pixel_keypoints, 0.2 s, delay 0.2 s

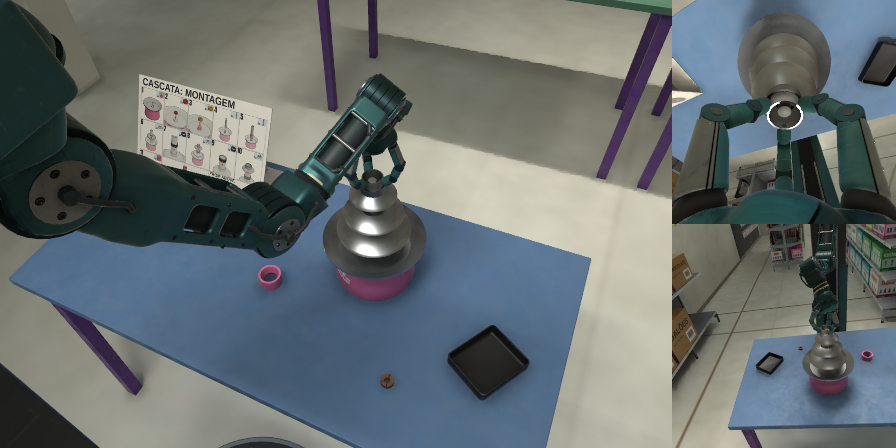R 71 -94 1069, 7 66 75, 20 73 -66, 36, tips 0 -26 151, 24 14 152, -22 13 151. Camera 1781, -7 -65 -75

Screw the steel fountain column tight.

R533357497539418492530438504t500505498i493496498m506497498
